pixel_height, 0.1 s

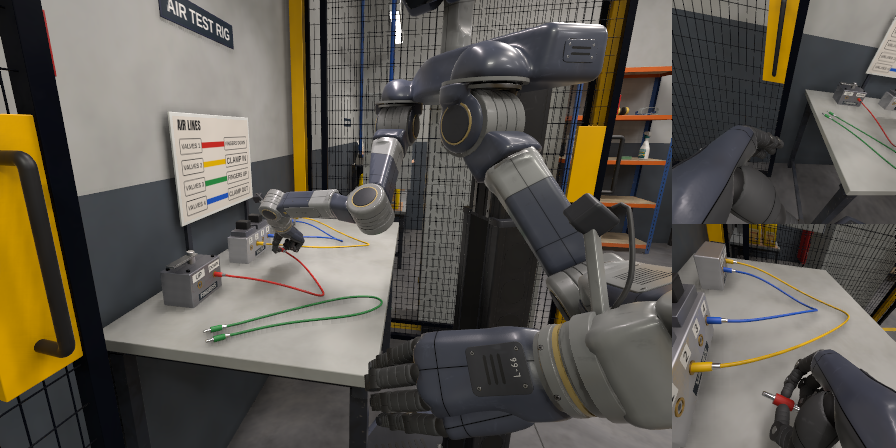R -178 388 1099, -34 91 23, 65 6 76, 0, tips 18 35 105, 20 57 108, 6 44 63, -10 41 57, -22 41 51. L 100 239 314, -2 69 72, 100 0 2, 96, tips 15 12 123, 21 -106 124, 4 -106 125, -13 -107 122, -28 -104 102. Base. Camera 430, 0 26 97, 100 0 0

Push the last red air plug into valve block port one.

R276251044498476503499t501514492i502486491m500500500r499501499l500500500 L432370191500500500500 B500500500
